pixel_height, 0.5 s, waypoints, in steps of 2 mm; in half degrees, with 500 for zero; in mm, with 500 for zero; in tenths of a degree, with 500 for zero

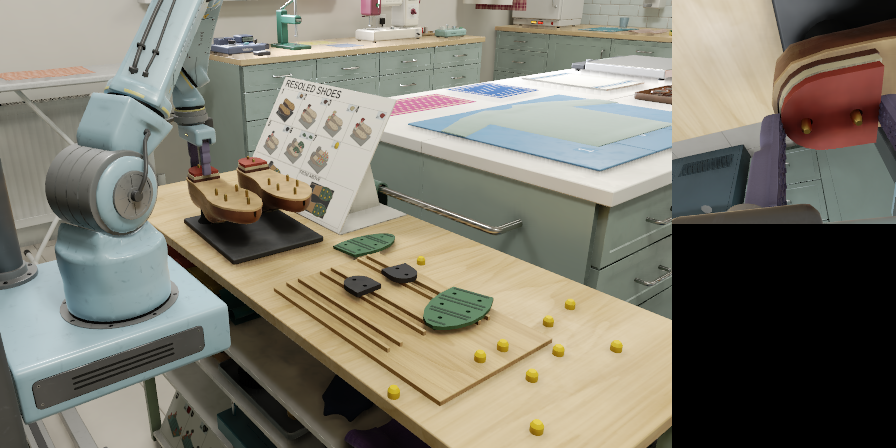R -305 365 1275, 2 100 -1, 56 -2 -83, 54. Base. Camera 1258, 0 37 93, 100 1 0

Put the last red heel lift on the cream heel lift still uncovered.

R195163446500500500515 B500500500
